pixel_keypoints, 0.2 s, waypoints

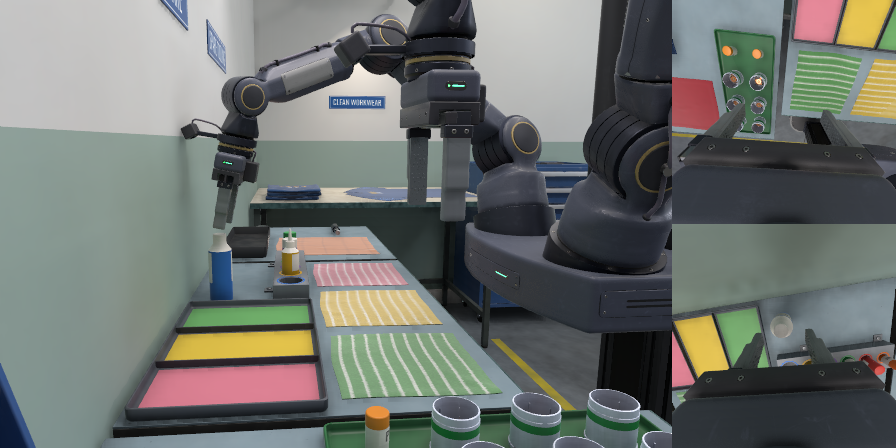R -206 -9 911, -20 97 15, -3 -16 99, 60. L 98 -24 506, 0 99 16, -11 -16 98, 110. Base. Camera 291, 0 -99 -16

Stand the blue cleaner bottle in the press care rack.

R394395496378496494385486494 L599281501 B500500500
